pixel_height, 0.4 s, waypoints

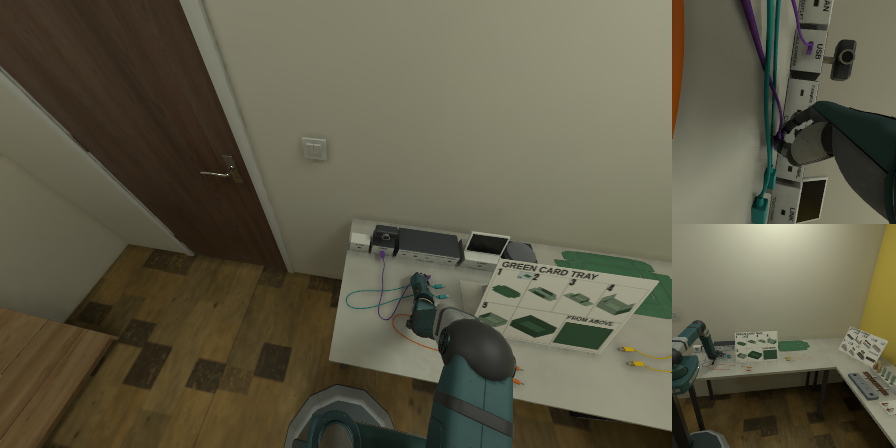R 358 861 345, 71 60 37, -37 -14 92, 0, tips 18 55 118, 23 74 125, 5 41 64. Base. Head 100 54. Camera 877, 0 81 59, 100 0 0

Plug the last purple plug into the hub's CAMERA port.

R427281017500500500500t502513491i499491498m500500500 B500500500
